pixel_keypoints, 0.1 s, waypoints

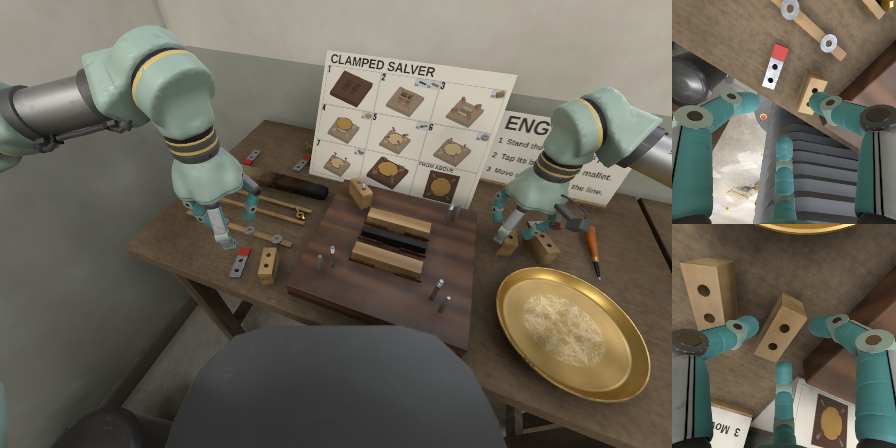R 359 11 572, 0 65 76, -95 -24 21, 53, tips 0 -35 147, 30 18 147, -30 17 146. L -180 3 471, 0 66 75, 71 -53 46, 53, tips 0 35 146, 29 -17 146, -30 -17 147. Base. Head 0 49. Camera 1289, 0 -66 -75

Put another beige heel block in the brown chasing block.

R698450525686519521649507520t500500500i499499500m501500500 L397447545438519509393527565t500500500i500500500m500500500 B500500501 E501500
